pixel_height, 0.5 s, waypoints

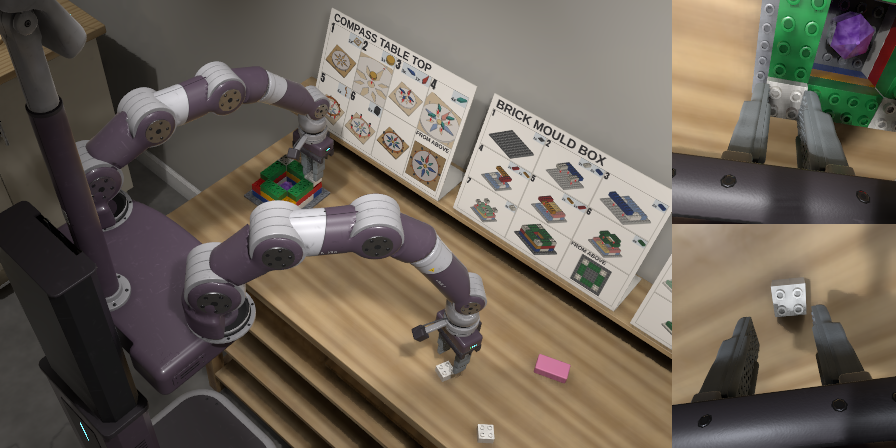R 272 1376 853, 1 100 0, -50 0 87, 44. L -29 1365 1388, 0 100 0, -75 0 66, 25. Base. Camera 1448, 2 75 66, 100 -2 0

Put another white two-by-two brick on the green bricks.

R451356072 L312172080500500500496 B500500500
